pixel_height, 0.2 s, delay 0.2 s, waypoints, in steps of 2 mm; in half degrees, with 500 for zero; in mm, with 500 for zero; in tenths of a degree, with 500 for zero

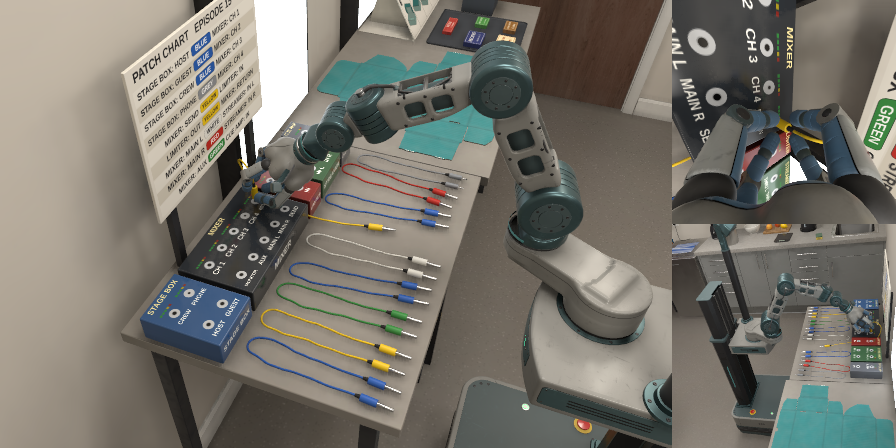R -147 809 972, -62 74 24, -24 -48 84, 26, tips 0 -22 158, 23 0 157, 0 23 158, -21 0 157. Base. Camera 1758, 1 68 73, 100 -2 0

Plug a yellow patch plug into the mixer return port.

R259185475500500501489t500505500i494500500m500495500r505500500 B500500500
